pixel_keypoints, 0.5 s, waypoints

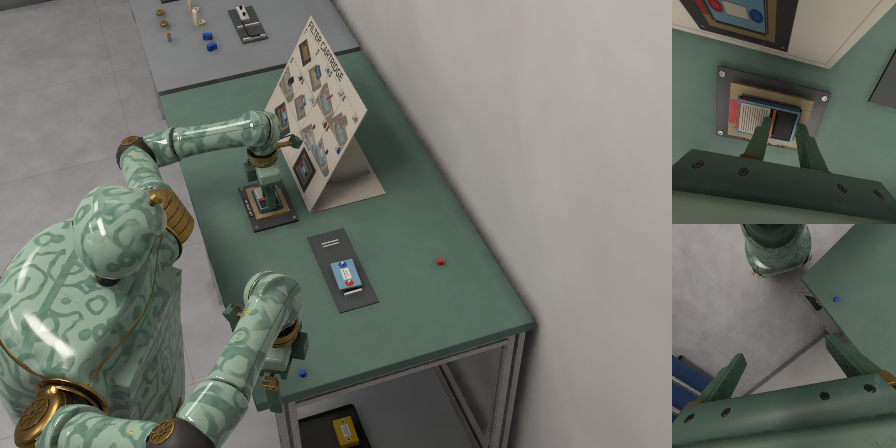R -88 263 1528, 5 71 70, 21 -69 69, 110. L -157 -60 2094, 5 71 70, 32 66 -68, 35. Base. Camera 1461, -5 -71 -70

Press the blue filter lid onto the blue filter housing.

R442661500 L428397491 B500500500
